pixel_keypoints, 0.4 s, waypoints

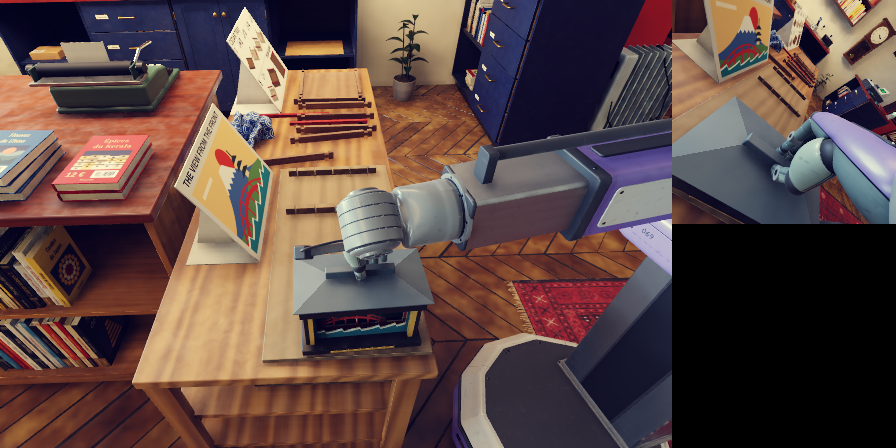R 40 76 658, 10 74 66, -3 -66 75, 9, tips 15 36 122, 22 59 122, 4 61 123, -12 62 119, -28 56 107. Base. Camera 680, -1 -73 -68

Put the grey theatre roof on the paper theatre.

R517487497523573502522560492t503519492i499491497m500495498r500499500 B500500500
